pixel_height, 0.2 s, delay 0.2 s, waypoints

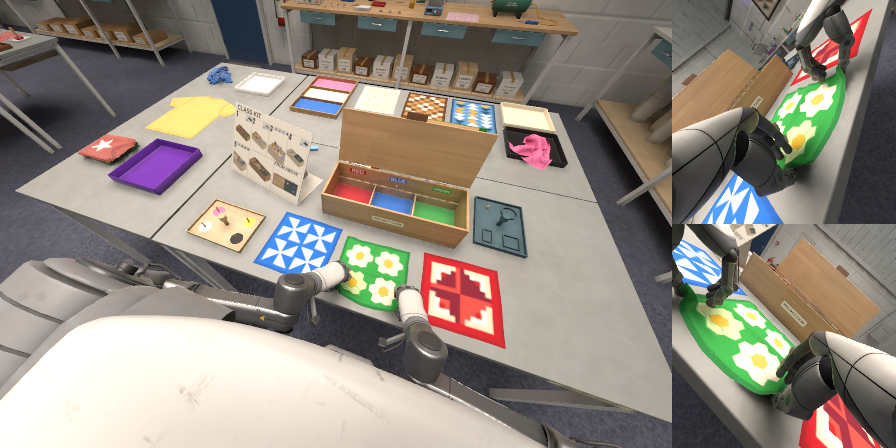R 199 719 206, 9 97 24, 8 -24 97, 23, tips 15 32 134, 25 72 136, 7 69 135, -12 69 132. L 7 718 276, 9 97 24, -82 21 -54, 23, tips 15 -31 134, 25 -71 135, 6 -70 135, -12 -70 131. Base. Head 20 54. Camera 743, 0 81 58, 100 0 0

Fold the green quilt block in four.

R399304028500500500499t500499500i500498500m500500500r500501500 L336282029500499500499t500500500i500501500m500500500r500499500 B499500500 E500499
